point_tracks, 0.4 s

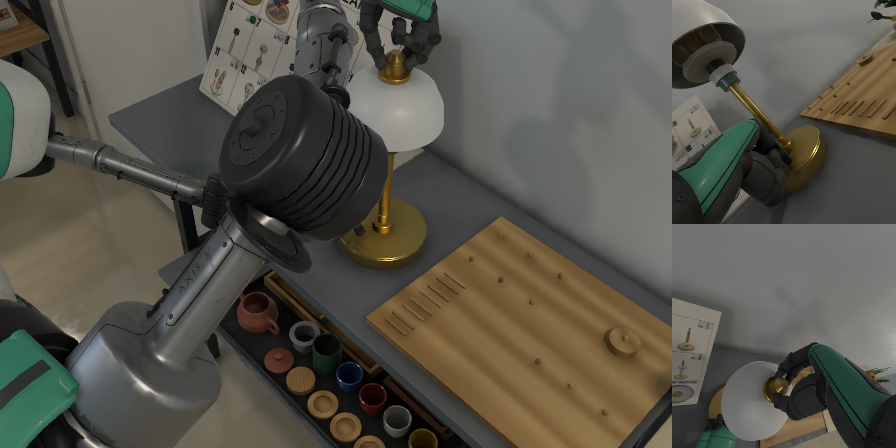R 73 -205 857, 0 70 71, 98 -16 16, 17, tips 15 31 124, 25 63 125, 6 62 125, -9 41 58, -21 40 52. L 29 10 1049, 47 47 75, -80 59 13, 0, tips 21 -44 80, 17 -51 125, 6 -44 75, -10 -40 66, -23 -39 60. Base. Camera 770, 1 -71 -71
0: (400.5, -37.9, 0.771)
1: (379.6, 58.4, 0.854)
2: (408.4, 54.7, 0.860)
3: (0.015, 0.031, 0.124)
4: (0.025, 0.063, 0.125)
5: (0.006, 0.062, 0.125)
6: (-0.009, 0.041, 0.058)
7: (-0.021, 0.040, 0.052)
10: (315.3, 188.9, 0.959)
11: (349.0, 233.3, 1.050)
12: (359.7, 225.4, 1.048)
13: (0.021, -0.044, 0.080)
14: (0.017, -0.051, 0.125)
15: (0.006, -0.044, 0.075)
16: (-0.010, -0.040, 0.066)
17: (-0.023, -0.039, 0.060)
base: (0.000, 0.000, 0.000)

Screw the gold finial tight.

0: (400.7, -40.2, 0.774)
1: (386.4, 53.0, 0.861)
2: (403.5, 56.4, 0.856)
3: (0.017, 0.046, 0.120)
4: (0.023, 0.054, 0.123)
5: (0.006, 0.055, 0.122)
6: (-0.010, 0.041, 0.057)
7: (-0.021, 0.041, 0.052)
10: (317.7, 197.4, 0.975)
11: (348.5, 241.5, 1.066)
12: (359.1, 234.0, 1.064)
13: (0.022, -0.044, 0.080)
14: (0.018, -0.046, 0.123)
15: (0.006, -0.043, 0.074)
16: (-0.010, -0.040, 0.067)
17: (-0.022, -0.038, 0.060)
